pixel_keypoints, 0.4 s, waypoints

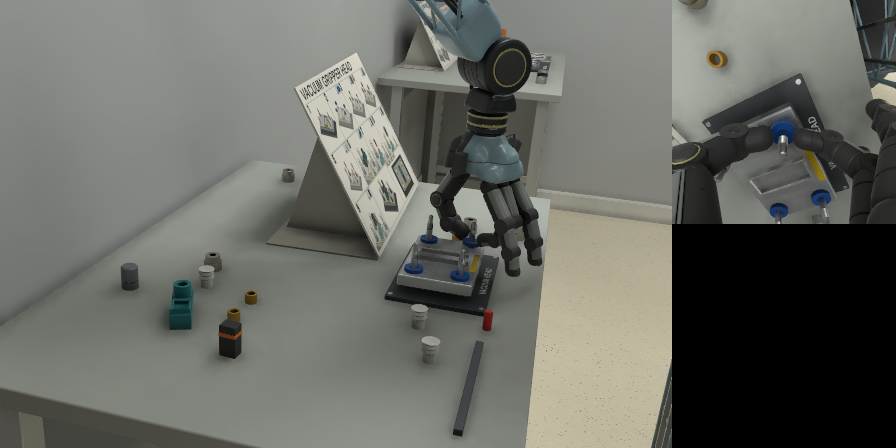R 216 25 1207, -5 93 36, 70 29 -65, 19, tips 0 -23 158, 30 95 176, 0 19 160, -30 95 176. Base. Camera 488, 5 -93 -35

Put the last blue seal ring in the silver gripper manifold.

R643419503628524498641531506t500507496i500500500m500490495r500500500 B501500500
